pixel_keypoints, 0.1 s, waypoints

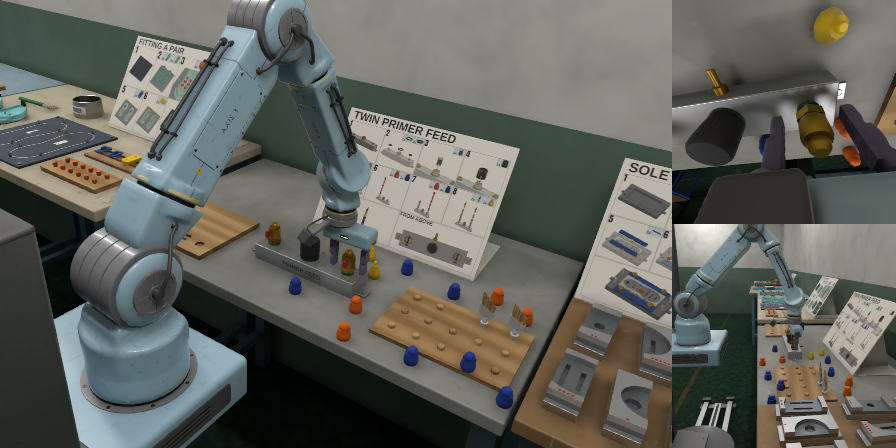R 1 71 1146, -7 88 47, 86 29 -42, 55. Base. Camera 662, 7 -88 -47

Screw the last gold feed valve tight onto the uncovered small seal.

R503473495480546490518558501 B500501500
